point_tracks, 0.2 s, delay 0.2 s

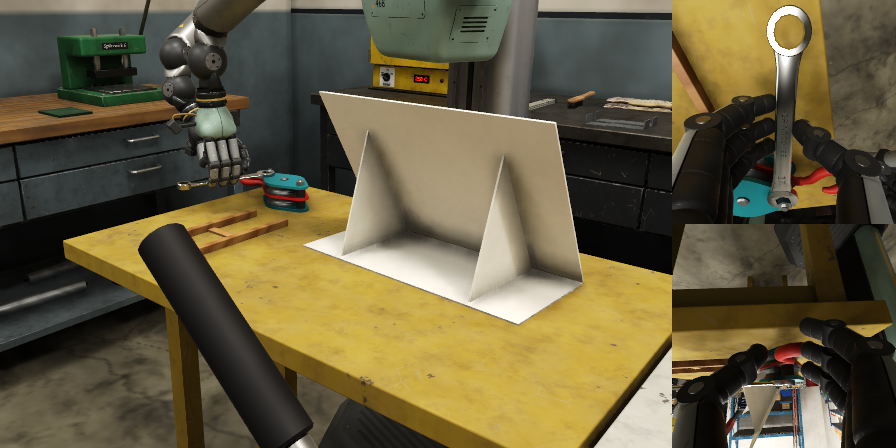R -237 -117 1478, 55 83 -14, 59 -26 76, 28, tips 0 -23 144, 23 22 146, 0 22 146, -23 22 146. L -240 -96 1340, 4 95 32, -51 -26 82, 13, tips 0 16 145, 23 -15 146, 0 -15 147, -23 -14 146. Base. Camera 1263, 0 -95 -32
0: (202.9, 128.4, 1.496)
1: (222.6, 173.3, 1.460)
2: (237.8, 169.1, 1.497)
3: (0.000, -0.023, 0.144)
4: (0.023, 0.022, 0.146)
5: (0.000, 0.022, 0.146)
6: (-0.023, 0.022, 0.146)
10: (212.3, 117.9, 1.302)
11: (215.3, 174.8, 1.353)
12: (221.1, 178.0, 1.326)
13: (0.000, 0.016, 0.145)
14: (0.023, -0.015, 0.146)
15: (0.000, -0.015, 0.147)
16: (-0.023, -0.014, 0.146)
base: (0.000, 0.000, 0.000)

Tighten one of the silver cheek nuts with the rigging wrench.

0: (202.9, 128.5, 1.496)
1: (222.5, 173.3, 1.460)
2: (237.8, 169.1, 1.497)
3: (0.000, -0.024, 0.145)
5: (0.000, 0.023, 0.146)
10: (208.1, 117.6, 1.294)
11: (212.3, 175.4, 1.340)
12: (215.9, 177.4, 1.324)
13: (0.000, 0.005, 0.140)
14: (0.023, -0.006, 0.143)
15: (0.000, -0.011, 0.145)
16: (-0.023, -0.007, 0.144)
